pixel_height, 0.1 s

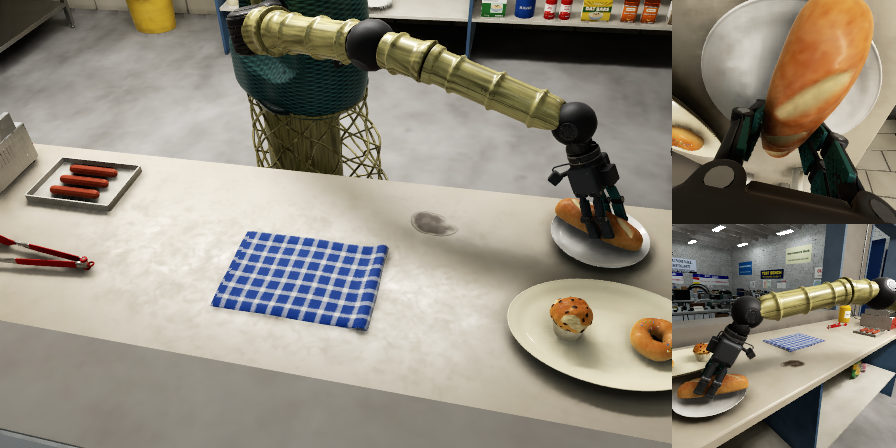R 515 889 970, 37 87 -34, 67 0 74, 53. Camera 940, -4 66 75, 100 6 0

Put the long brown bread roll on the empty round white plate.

R606226041499500500498
